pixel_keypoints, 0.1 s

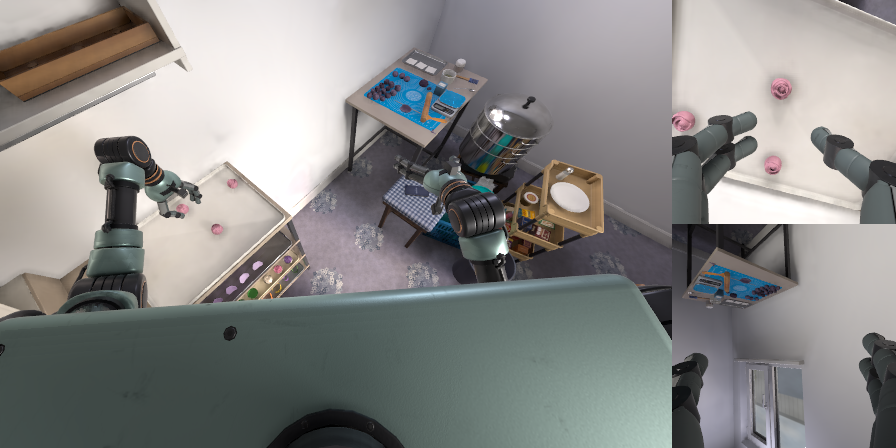R 237 -164 589, -7 -63 77, -100 7 -3, 126, tips 0 -75 146, 12 74 147, -12 74 147. L -470 -55 708, 0 44 90, -44 81 -39, 45, tips 0 32 145, 12 -31 146, -12 -31 146. Base. Camera 1658, 0 -44 -90

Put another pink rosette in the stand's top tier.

R609439500t500500500i500500500m500500500 L328442515345489510362462515t500506500i500494500m500494500 B500500500
